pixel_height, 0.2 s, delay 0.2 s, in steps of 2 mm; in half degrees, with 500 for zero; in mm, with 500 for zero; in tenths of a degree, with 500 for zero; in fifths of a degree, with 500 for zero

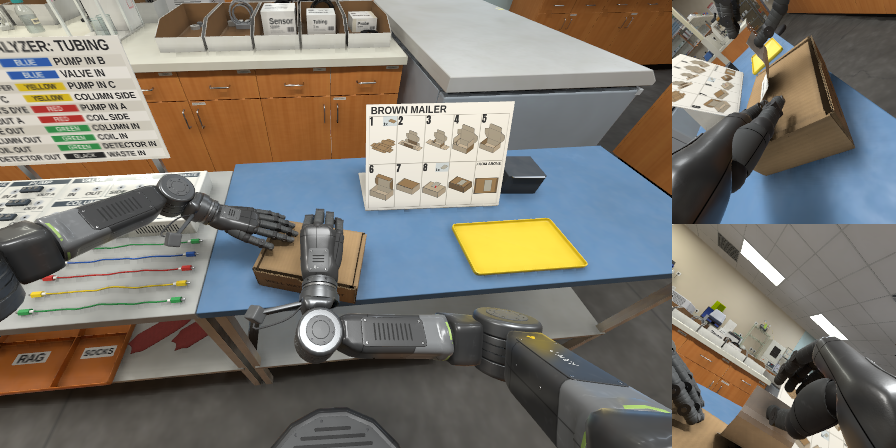R -41 429 374, 0 51 86, 0 -86 51, 24, tips 15 26 125, 22 65 126, 4 65 125, -13 65 122, -27 67 109. L -198 551 420, 19 98 2, -98 19 -6, 28, tips 55 -104 75, 27 -144 97, 3 -150 105, -18 -145 98, -40 -123 85. Base. Head -3 46. Camera 1398, 0 74 67, 100 0 0

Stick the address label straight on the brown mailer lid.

R315231484489503500499t499501499i500501501m500499500r500500500l500500500 L256247422500499502498t500500500i500500500m499502503r500500500l500500500 B500500500 E499500
